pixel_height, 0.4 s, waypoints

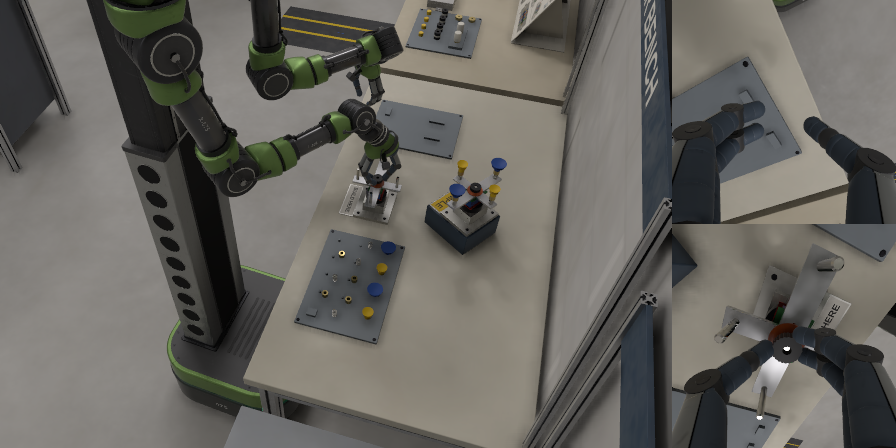R 125 1256 1232, -1 100 0, -98 -1 -20, 18, tips 0 -17 145, 12 17 146, -12 19 146. L 99 1254 1575, 0 100 0, -67 0 75, 36, tips 0 27 145, 12 -26 147, -12 -26 146. Base. Camera 1374, 1 76 65, 100 -1 0

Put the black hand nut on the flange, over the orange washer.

R378177119500596500485t500512496i500490497m500487496 L365095120500500500499t500500500i500500500m500500500 B500500500
